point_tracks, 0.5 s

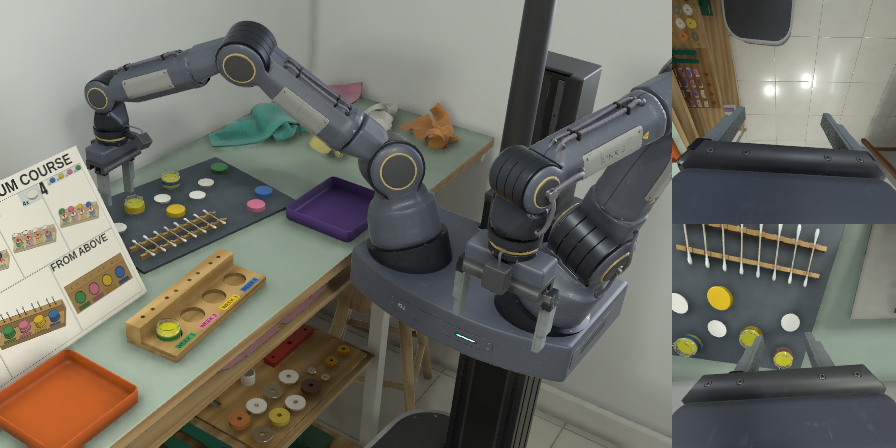R -447 -64 1767, -5 85 52, -48 44 -76, 58. L 221 135 1174, -5 85 52, 79 35 -50, 110. Base. Camera 977, 5 -85 -52
0: (111.6, 139.1, 1.705)
1: (129.3, 184.3, 1.797)
2: (103.9, 199.9, 1.738)
10: (511.2, 248.6, 1.111)
11: (540.7, 342.5, 1.141)
12: (456.3, 303.2, 1.206)
base: (0.000, 0.000, 0.000)

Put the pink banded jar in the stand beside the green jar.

0: (88.4, 135.9, 1.757)
1: (106.4, 180.0, 1.849)
2: (80.9, 194.9, 1.789)
10: (511.0, 248.3, 1.112)
11: (540.5, 342.3, 1.141)
12: (456.1, 303.0, 1.207)
